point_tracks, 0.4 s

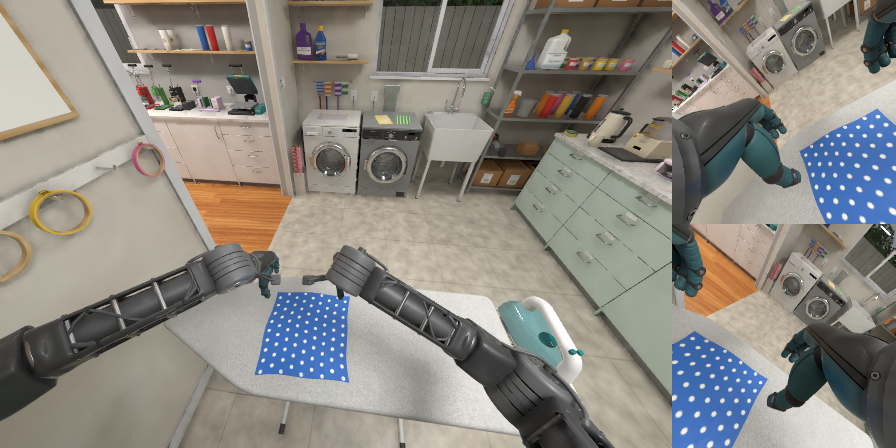R 13 162 620, 0 75 66, 2 -66 75, 64, tips 15 8 124, 21 87 126, 4 86 125, -12 87 122. L -180 159 621, 0 75 66, -3 66 -75, 63, tips 15 -8 124, 21 -86 125, 4 -86 125, -12 -86 121. Base. Head -6 41. Camera 1606, 0 -75 -66
0: (340.5, 252.8, 0.540)
1: (339.6, 295.1, 0.589)
2: (339.6, 269.1, 0.651)
3: (0.015, 0.008, 0.124)
4: (0.021, 0.087, 0.126)
5: (0.004, 0.086, 0.125)
6: (-0.012, 0.087, 0.122)
10: (260.6, 251.5, 0.541)
11: (266.2, 293.8, 0.590)
12: (273.6, 268.1, 0.652)
13: (0.015, -0.008, 0.124)
14: (0.021, -0.086, 0.125)
15: (0.004, -0.086, 0.125)
16: (-0.012, -0.086, 0.121)
base: (0.000, 0.000, 0.000)
head: (-0.100, 0.721)

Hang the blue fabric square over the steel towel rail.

0: (340.2, 262.8, 0.566)
1: (339.3, 302.6, 0.614)
2: (339.4, 276.9, 0.676)
3: (0.015, 0.007, 0.124)
10: (263.9, 261.7, 0.567)
11: (269.0, 301.5, 0.615)
12: (275.8, 276.0, 0.677)
13: (0.015, -0.007, 0.124)
16: (-0.012, -0.087, 0.121)
head: (-0.102, 0.721)
